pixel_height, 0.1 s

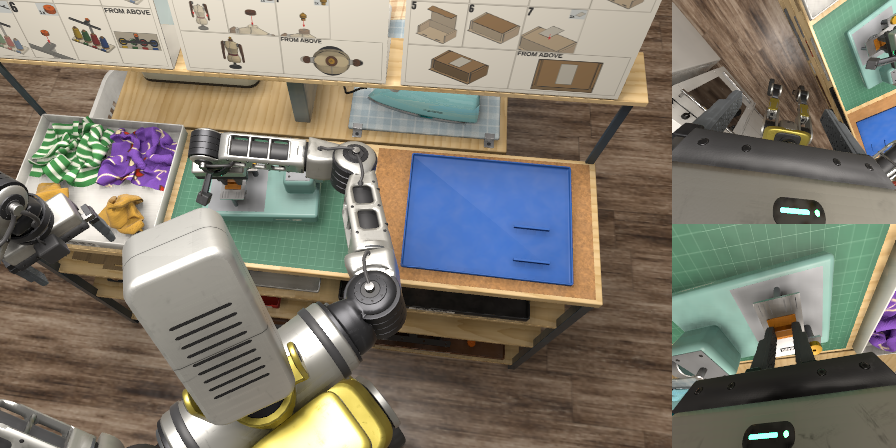R -314 1131 624, 0 98 19, -100 -1 5, 23. L -469 814 321, 0 100 0, 80 0 60, 110. Base. Camera 1236, -6 91 41, 100 7 0

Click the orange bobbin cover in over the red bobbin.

R231178106499500500515 L074254422 B500500500
